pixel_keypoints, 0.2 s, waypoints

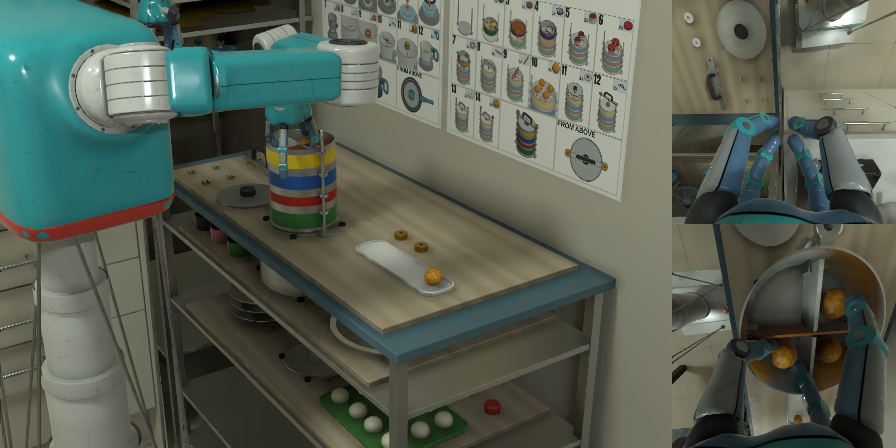R -77 -133 1795, 12 83 54, 97 2 -25, 26, tips 0 -19 123, 81 0 119, 0 20 123, -82 0 119. L -358 -340 1959, 2 92 40, -25 39 -89, 17, tips 0 15 123, 16 0 123, 0 -15 123, -15 0 123. Base. Camera 750, -2 -92 -39

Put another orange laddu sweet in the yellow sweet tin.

R449306499445392500472392499t500497500i500500500m500503500r500500500 L321164500323254501329250499t500499499i500500501m500500500r500500500 B500500500
